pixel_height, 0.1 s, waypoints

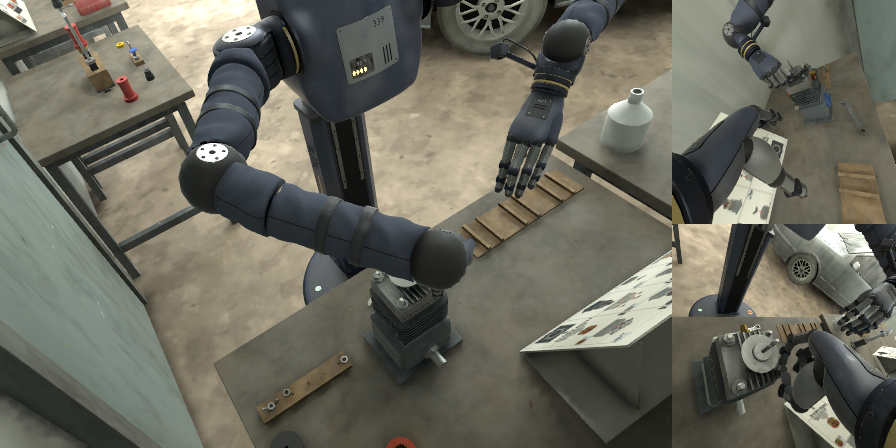R 53 686 472, 0 100 -1, 24 1 97, 0, tips 12 36 107, 24 57 109, 7 45 70, -10 41 63, -21 40 57. L 215 647 667, -14 98 -13, 50 18 85, 96, tips 15 14 122, 21 -109 123, 4 -109 124, -13 -109 121, -28 -107 100. Base. Camera 894, -12 74 66, 99 16 0

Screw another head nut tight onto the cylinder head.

R435280208501500501499t507505497i495496497m500500499r500500500l500500499 L513169247500500500500t500500500i500500500r500500500l500499500 B500500500
